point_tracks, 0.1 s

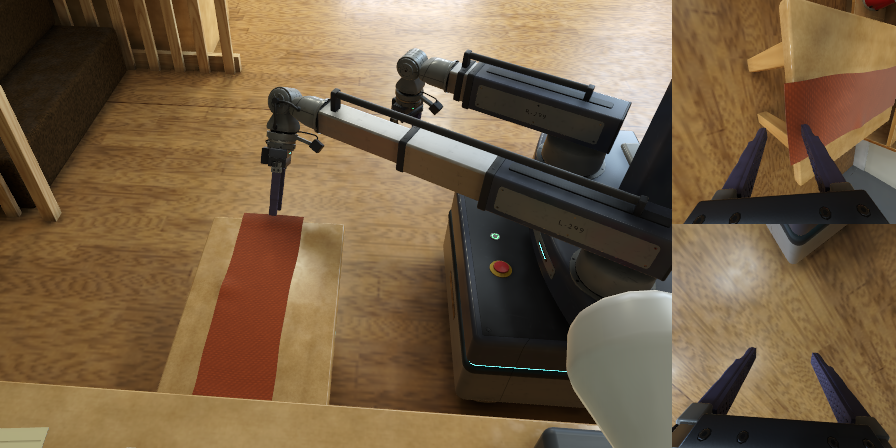R 181 -214 1502, -1 71 71, -70 50 -51, 80. L -138 -38 1273, -12 97 23, -7 22 -97, 50. Camera 1186, 0 -71 -71
0: (406.6, 105.8, 1.418)
1: (413.8, 136.1, 1.528)
2: (390.1, 151.9, 1.477)
10: (279.5, 154.3, 1.245)
11: (271.8, 209.5, 1.239)
12: (277.1, 203.6, 1.307)

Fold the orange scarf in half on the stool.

0: (406.6, 105.9, 1.418)
1: (413.7, 136.2, 1.528)
2: (390.1, 152.0, 1.477)
10: (279.1, 156.6, 1.240)
11: (271.4, 212.1, 1.233)
12: (276.7, 206.0, 1.301)
